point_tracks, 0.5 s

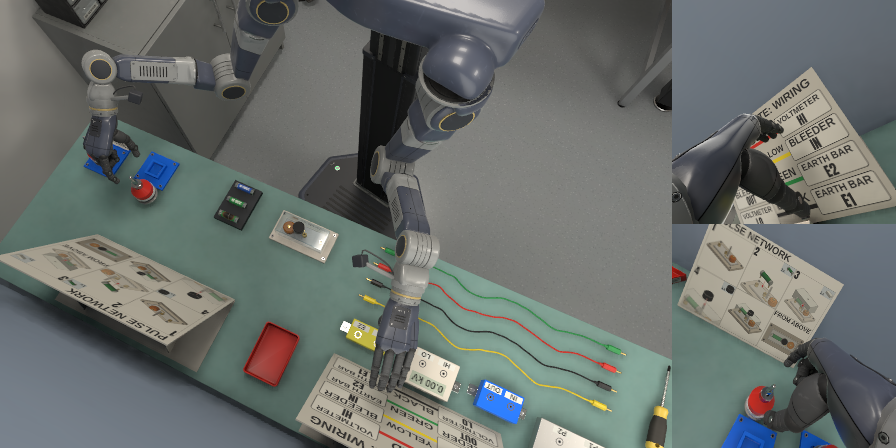R -517 -142 1153, 17 51 84, -40 82 -42, 47, tips 15 5 124, 15 89 125, 7 44 74, -10 41 66, -22 40 60. L 90 271 947, -11 75 65, 23 -62 75, 96, tips 15 12 123, 21 -106 124, 4 -106 125, -13 -107 122, -28 -104 102. Base. Camera 1181, -2 -34 -94
0: (95.3, 132.1, 1.052)
1: (132.4, 154.8, 1.167)
2: (116.5, 175.6, 1.139)
3: (0.015, 0.005, 0.124)
4: (0.015, 0.089, 0.125)
5: (0.007, 0.044, 0.074)
6: (-0.010, 0.041, 0.066)
7: (-0.022, 0.040, 0.060)
10: (391.2, 320.5, 0.869)
11: (384.2, 334.3, 0.990)
12: (375.0, 382.2, 0.903)
13: (0.015, 0.012, 0.123)
14: (0.021, -0.106, 0.124)
15: (0.004, -0.106, 0.125)
16: (-0.013, -0.107, 0.122)
17: (-0.028, -0.104, 0.102)
base: (0.000, 0.000, 0.000)

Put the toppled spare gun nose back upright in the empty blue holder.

0: (99.0, 145.9, 1.039)
1: (128.5, 158.6, 1.162)
2: (118.0, 182.5, 1.140)
3: (0.015, 0.004, 0.124)
5: (0.007, 0.044, 0.073)
6: (-0.010, 0.041, 0.065)
10: (391.2, 320.6, 0.869)
11: (384.3, 334.3, 0.990)
12: (375.0, 382.3, 0.903)
